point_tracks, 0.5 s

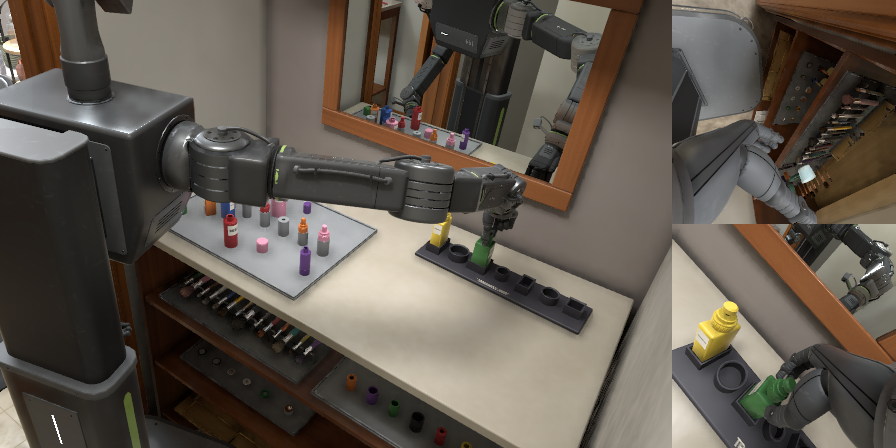R 343 28 1259, -9 84 53, 46 -44 77, 33, tips 13 16 105, 20 62 105, 5 63 105, -9 34 54, -18 33 49. L -495 198 1266, 92 -33 22, -18 -83 -52, 81, tips 13 10 103, 18 -89 104, 3 -90 105, -11 -90 102, -24 -88 86. Base. Camera 1621, 8 -83 -56
0: (499.8, 189.0, 1.195)
1: (483.9, 241.0, 1.239)
2: (489.8, 230.2, 1.280)
3: (0.013, 0.016, 0.105)
4: (0.020, 0.062, 0.105)
5: (0.005, 0.063, 0.105)
6: (-0.009, 0.034, 0.054)
7: (-0.018, 0.033, 0.049)
10: (62.7, 330.1, 1.240)
11: (108.3, 293.2, 1.240)
12: (125.2, 326.5, 1.293)
13: (0.013, 0.010, 0.103)
14: (0.018, -0.089, 0.104)
15: (0.003, -0.090, 0.105)
16: (-0.011, -0.090, 0.102)
17: (-0.024, -0.088, 0.086)
base: (0.000, 0.000, 0.000)

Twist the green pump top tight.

0: (500.1, 188.5, 1.195)
1: (488.4, 241.1, 1.239)
2: (486.0, 227.9, 1.283)
7: (-0.018, 0.032, 0.050)
10: (63.0, 330.1, 1.240)
11: (108.4, 293.1, 1.241)
12: (125.4, 326.5, 1.293)
